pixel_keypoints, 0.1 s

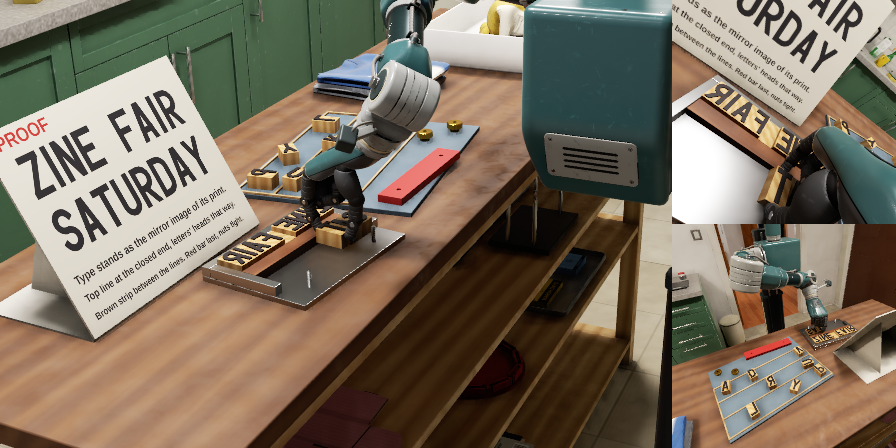R -4 4 1507, 4 91 42, -82 -21 53, 23, tips 15 20 124, 15 72 125, 7 44 63, -10 42 56, -22 42 51. Base. Camera 664, -5 -91 -41

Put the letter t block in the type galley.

R493378500509506501484499500t500499500i500501500m500500500r500500500l501499501 B500500500
